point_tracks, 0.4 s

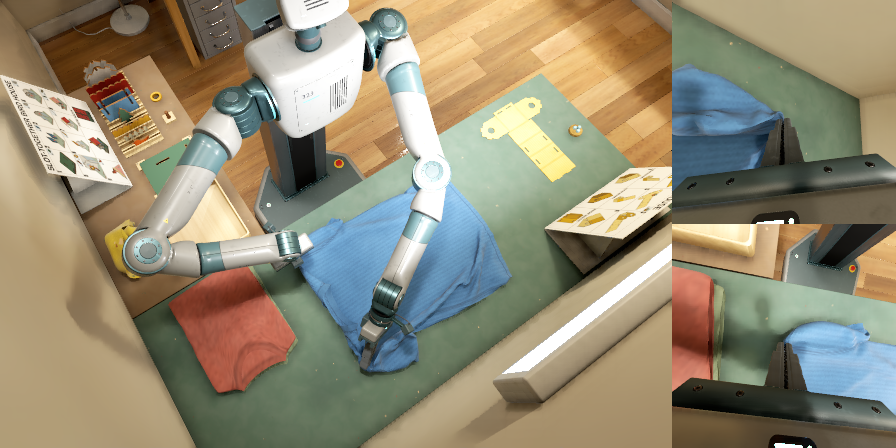R -128 110 1439, 1 21 98, 83 -55 11, 2. L 86 408 1330, -21 86 46, -51 30 -80, 3. Base. Camera 1452, 1 -35 -94
0: (290.6, 252.3, 1.322)
1: (291.6, 259.6, 1.438)
2: (297.5, 255.8, 1.441)
10: (374.6, 331.3, 1.275)
11: (362.4, 364.0, 1.321)
12: (366.0, 359.7, 1.339)
base: (0.000, 0.000, 0.000)

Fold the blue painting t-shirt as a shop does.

0: (282.4, 259.6, 1.338)
1: (283.8, 266.6, 1.454)
2: (290.2, 262.4, 1.457)
10: (366.4, 338.4, 1.294)
11: (353.8, 371.2, 1.336)
12: (357.5, 366.4, 1.357)
